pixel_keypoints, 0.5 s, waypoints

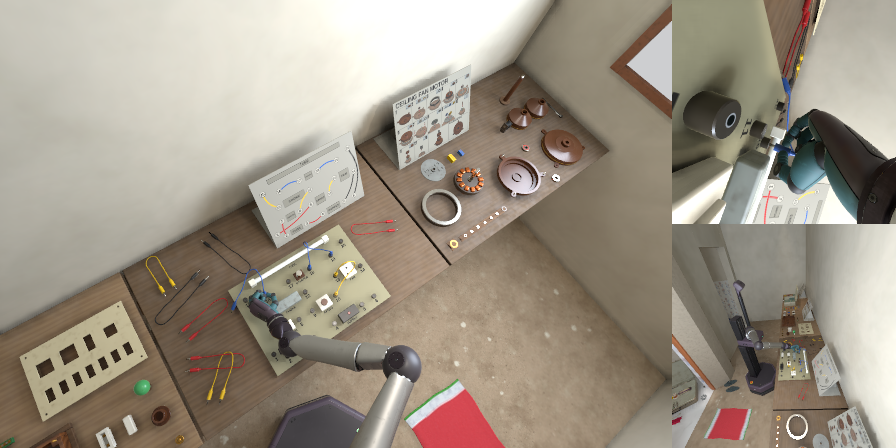R -248 234 1264, 1 -63 77, -99 -9 -5, 0, tips 18 36 106, 19 56 108, 7 45 62, -10 43 56, -22 42 51. Base. Camera 1323, 9 -40 -91

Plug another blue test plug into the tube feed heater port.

R422643506431600505425599505t503518489i504482488m500500500r500500500l500500500 B500500500
